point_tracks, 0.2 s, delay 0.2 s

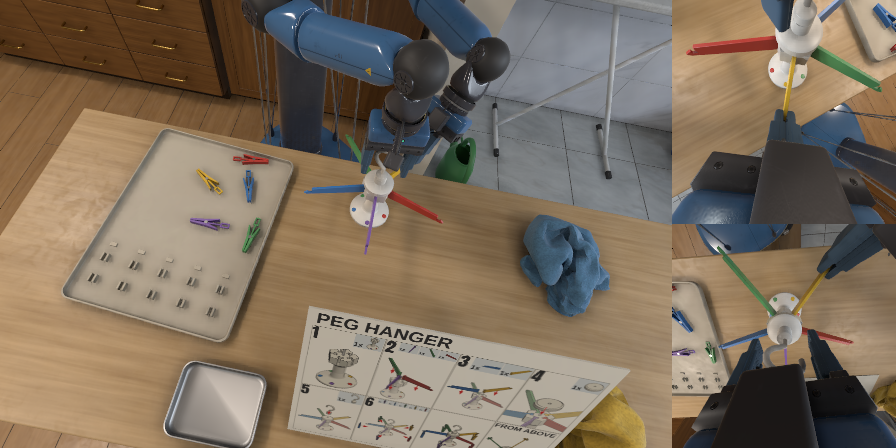R 92 -109 696, -10 44 89, 99 9 6, 65. L 172 -146 797, -47 69 55, -67 -68 28, 4. Camera 1556, 9 -44 -89
0: (399.7, 121.9, 0.589)
1: (361.2, 163.1, 0.693)
2: (405.5, 167.7, 0.698)
10: (450.4, 107.7, 0.730)
11: (410.7, 152.0, 0.800)
12: (418.7, 158.9, 0.793)

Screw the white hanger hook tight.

0: (399.6, 121.4, 0.589)
1: (373.9, 170.2, 0.688)
2: (392.6, 160.5, 0.703)
10: (450.3, 107.6, 0.730)
11: (411.3, 152.5, 0.800)
12: (418.1, 158.4, 0.794)
